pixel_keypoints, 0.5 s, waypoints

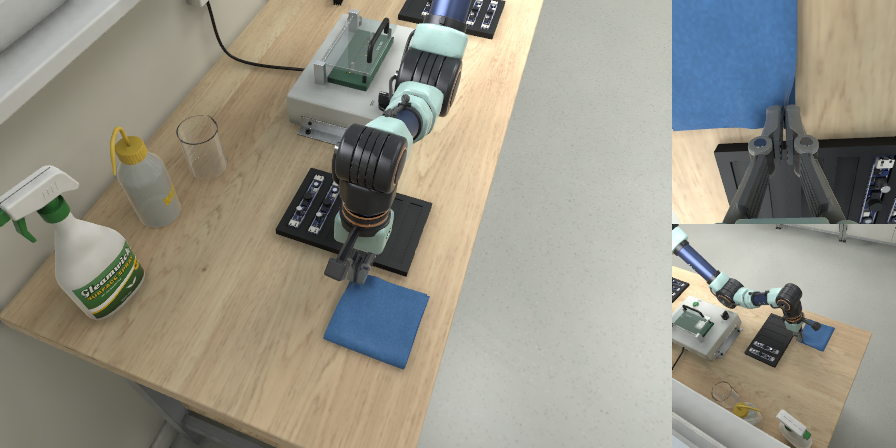R 34 74 783, -4 66 75, -93 -30 22, 2. Base. Camera 703, -1 -59 -81

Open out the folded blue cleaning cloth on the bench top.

R529464447525559444516551446 B500500500
